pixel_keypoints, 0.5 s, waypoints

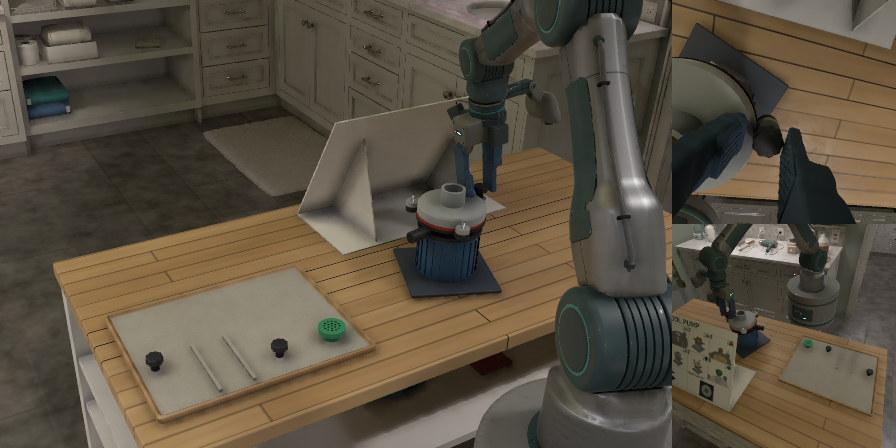R 282 -75 1481, 11 84 53, 89 -31 32, 35. Camera 805, 2 -88 -48

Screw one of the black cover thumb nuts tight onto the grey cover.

R649352500636446499662432500
